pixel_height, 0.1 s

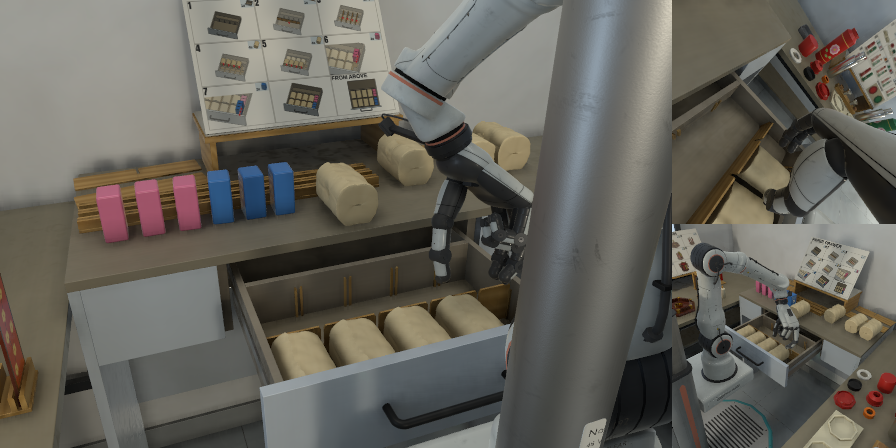R 201 443 735, -9 95 -31, 92 20 33, 81, tips 22 15 177, 34 117 178, 9 118 178, -14 57 93, -30 55 84. Base. Camera 583, -1 44 90, 100 1 0

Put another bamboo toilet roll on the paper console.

R474283117500500500500t500500500m500501500r500500500l500500500 B500500500
